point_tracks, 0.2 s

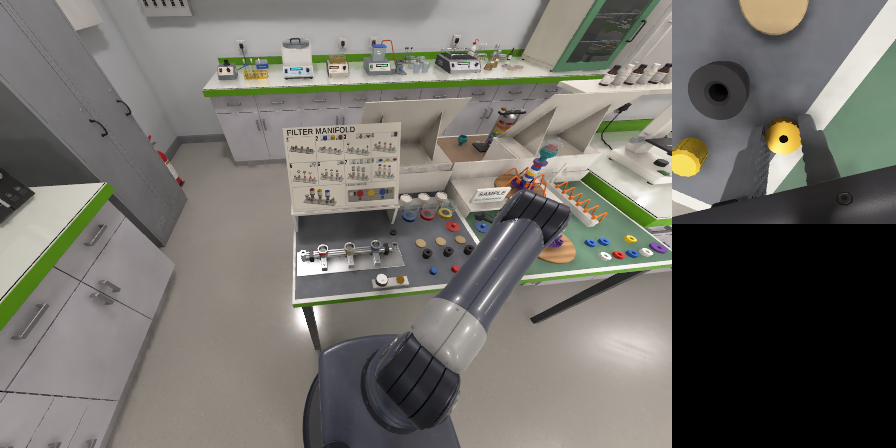R 577 111 879, 0 66 75, 57 -62 54, 26. Base. Head -6 49. Camera 751, 0 -66 -75
0: (499.0, 232.1, 0.788)
1: (480.9, 255.4, 0.866)
2: (483.4, 247.3, 0.891)
base: (0.000, 0.000, 0.000)
head: (-0.106, 0.855)

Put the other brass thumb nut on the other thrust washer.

0: (499.8, 231.0, 0.784)
1: (481.8, 253.7, 0.864)
2: (483.9, 247.1, 0.884)
